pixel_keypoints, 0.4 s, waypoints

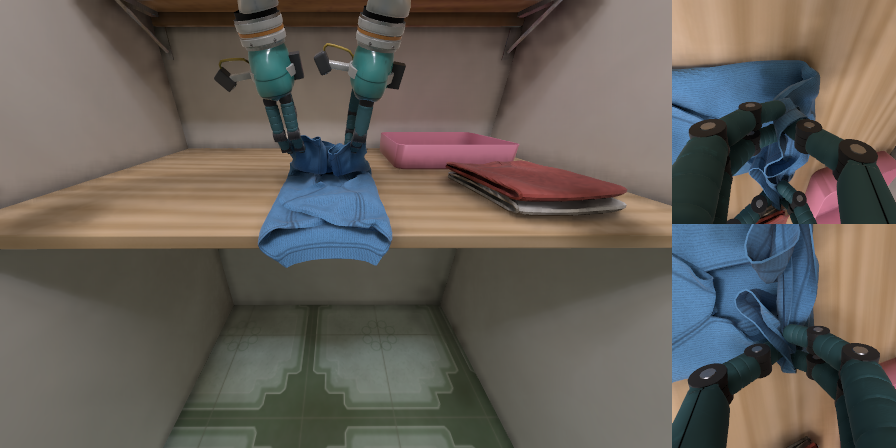R 35 -147 422, -14 63 76, 5 -76 64, 0, tips 0 -6 143, 12 7 145, -12 8 145. L -75 -147 419, 13 64 76, -6 -76 65, 0, tips 0 5 143, 12 -7 145, -12 -9 146. Base. Head 2 28. Camera 951, 0 -88 -47

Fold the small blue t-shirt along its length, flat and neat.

R534266494518383496518374496t500507497i500493497m500493497 L436264495458373496458382496t500492496i500506498m500508497 B500500500 E500500
